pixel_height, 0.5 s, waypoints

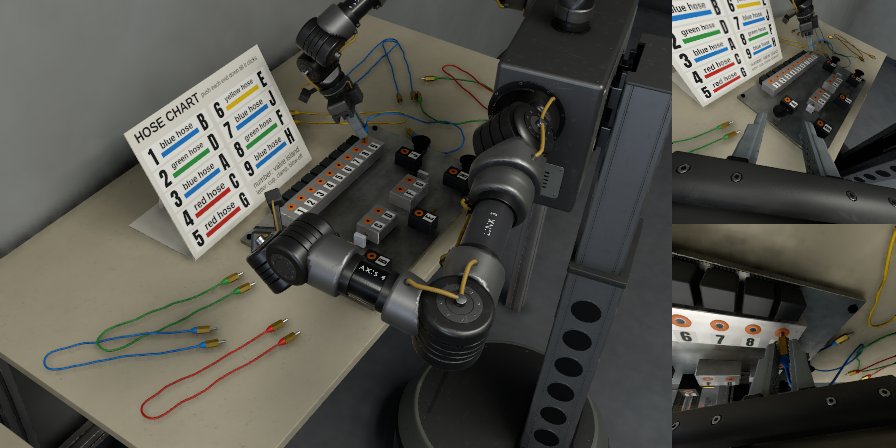R 76 1152 1612, 50 87 -4, 9 0 100, 13. L -62 982 1072, 6 50 86, 100 0 -7, 40. Base. Camera 1232, 1 67 74, 100 -1 0

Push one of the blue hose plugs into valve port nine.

R361134066500500500487 L292231250 B500500500
